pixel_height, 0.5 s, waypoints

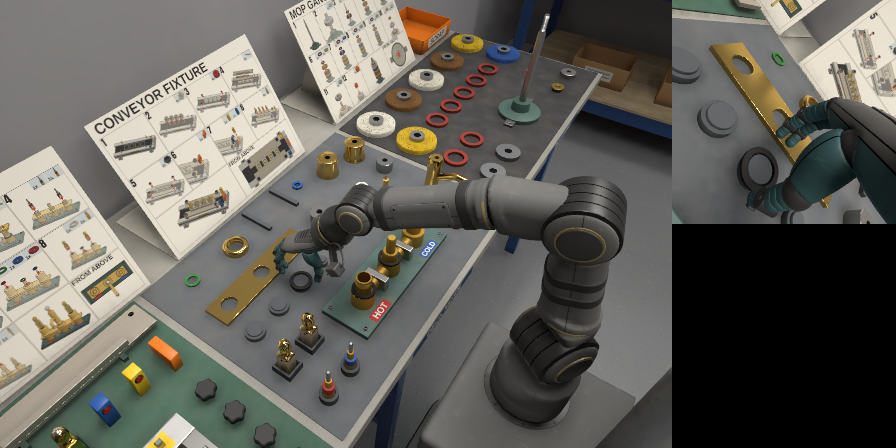R -71 738 589, -1 100 0, -92 -1 38, 56, tips 13 5 105, 20 73 105, 6 74 106. Base. Camera 779, 0 72 69, 100 1 0

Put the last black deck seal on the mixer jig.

R300278019500499499501t500500500i500499500m500500500 B500500500
